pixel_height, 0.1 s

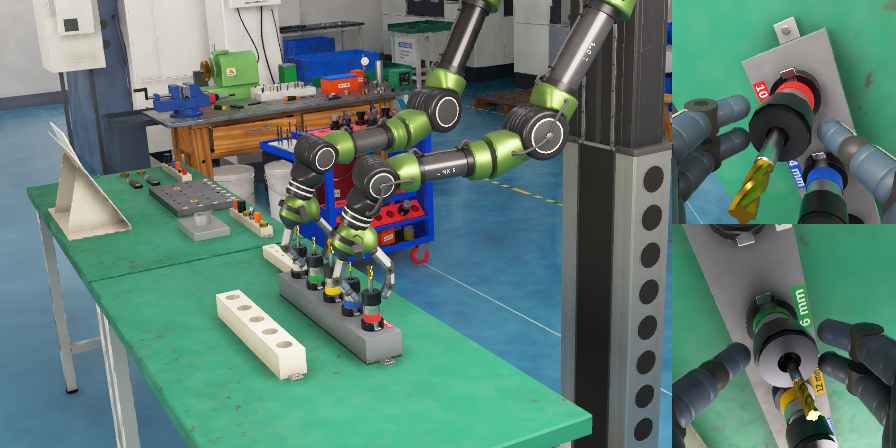R -91 651 1894, 20 98 6, 94 -21 28, 42, tips 0 -30 145, 12 29 146, -12 29 146. L 26 651 1650, 21 98 0, -98 21 2, 42, tips 0 30 145, 12 -29 146, -12 -29 146. Base. Camera 781, -2 29 96, 100 6 0

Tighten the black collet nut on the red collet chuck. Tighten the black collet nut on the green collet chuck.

R313257127500500500492t500503500i500496500m500495500 L369293128499500499492t500496500i500505500m500504500 B500500500
